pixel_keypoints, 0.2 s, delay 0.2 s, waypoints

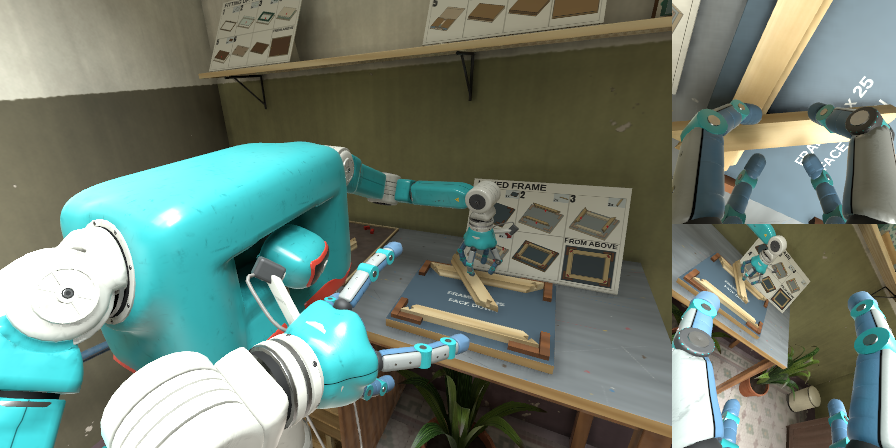R 54 98 359, 66 -10 74, 75 13 -65, 126, tips 0 -73 123, 72 0 123, 0 72 123, -72 0 123. L 400 119 987, 13 88 46, 70 24 -67, 55, tips 0 36 123, 33 0 123, 0 -33 123, -33 0 123. Base. Camera 620, -8 -92 -39

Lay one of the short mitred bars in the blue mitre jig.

R467710500498611500620676500 L636521513649580515619566518t500505499i507500500m500493500r492500500 B499500500
